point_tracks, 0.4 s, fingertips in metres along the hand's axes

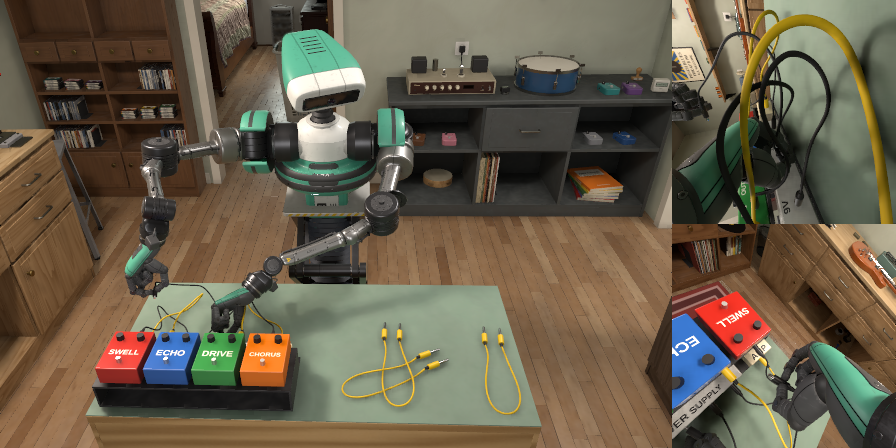R -435 167 1328, 31 81 50, -93 37 -1, 0, tips 19 35 107, 20 55 108, 7 45 62, -10 43 56, -22 41 51. L -280 292 1368, -7 93 -35, 99 3 -11, 0, tips 14 -45 121, 24 -46 122, 7 -45 63, -10 -43 55, -22 -42 51. Base. Camera 992, -3 -85 -53
0: (130.4, 253.6, 1.267)
1: (159.1, 290.6, 1.328)
2: (151.4, 293.6, 1.327)
3 thumb: (0.019, 0.035, 0.107)
4 index: (0.020, 0.055, 0.108)
5 middle: (0.007, 0.045, 0.062)
6 ring: (-0.010, 0.043, 0.056)
7 little: (-0.022, 0.041, 0.051)
10: (229.7, 293.2, 1.410)
11: (226.8, 340.5, 1.367)
12: (219.0, 340.0, 1.369)
13 thumb: (0.014, -0.045, 0.121)
14 index: (0.024, -0.046, 0.122)
15 middle: (0.007, -0.045, 0.063)
16 ring: (-0.010, -0.043, 0.055)
17 little: (-0.022, -0.042, 0.051)
base: (0.000, 0.000, 0.000)

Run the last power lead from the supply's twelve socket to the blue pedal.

0: (130.3, 253.5, 1.267)
1: (159.0, 290.5, 1.328)
2: (151.3, 293.6, 1.328)
3 thumb: (0.020, 0.042, 0.104)
4 index: (0.020, 0.048, 0.103)
5 middle: (0.007, 0.045, 0.063)
7 little: (-0.021, 0.041, 0.051)
10: (229.6, 293.0, 1.410)
11: (226.7, 340.3, 1.367)
12: (218.8, 339.8, 1.369)
13 thumb: (0.015, -0.036, 0.124)
14 index: (0.017, -0.050, 0.125)
15 middle: (0.007, -0.044, 0.074)
16 ring: (-0.010, -0.040, 0.066)
17 little: (-0.021, -0.039, 0.060)
